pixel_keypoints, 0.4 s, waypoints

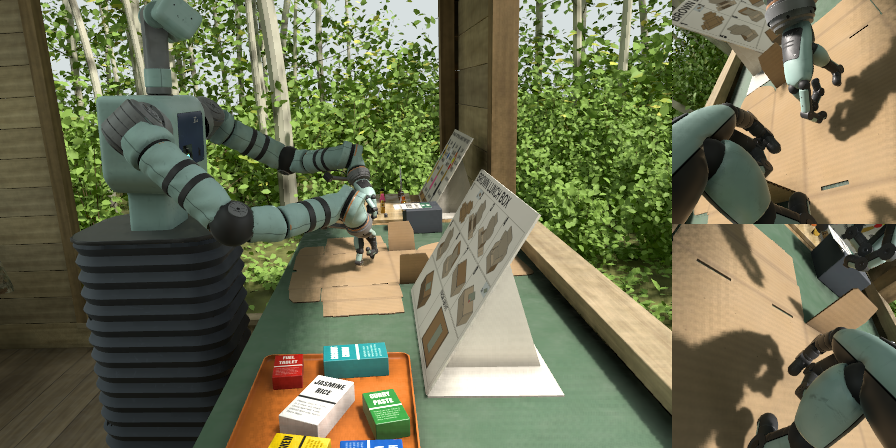R 78 98 1370, 7 96 27, 50 -27 83, 27, tips 15 13 91, 12 70 93, 5 36 62. L 86 -9 1483, 9 98 15, -43 -10 89, 27, tips 13 -12 90, 13 -66 91, 5 -36 62. Base. Camera 434, -6 -97 -24

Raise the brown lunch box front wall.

R512485449513559459521548454t499500500i501496498m500500501 L509431519511494512518496518t500501501i500500500m500500501 B500500500
